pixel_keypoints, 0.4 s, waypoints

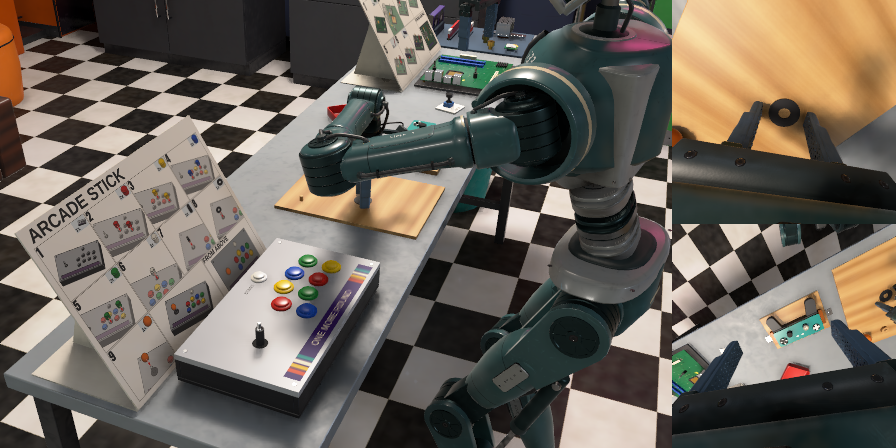R 303 -401 1571, -1 85 53, -59 42 -69, 110. L 56 -60 1539, -1 85 52, 11 52 -85, 51. Base. Camera 1629, 1 -85 -53

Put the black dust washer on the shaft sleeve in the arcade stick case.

L527381501527464512524452490 B500500500
